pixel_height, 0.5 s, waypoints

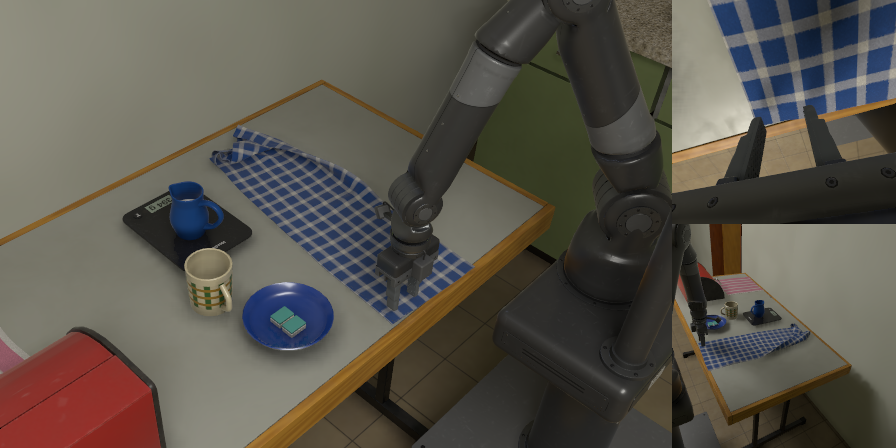R 168 1040 1008, 1 100 0, 73 -1 68, 42. Camera 1077, 3 66 75, 100 -5 0

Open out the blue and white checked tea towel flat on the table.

R399303015500502501500
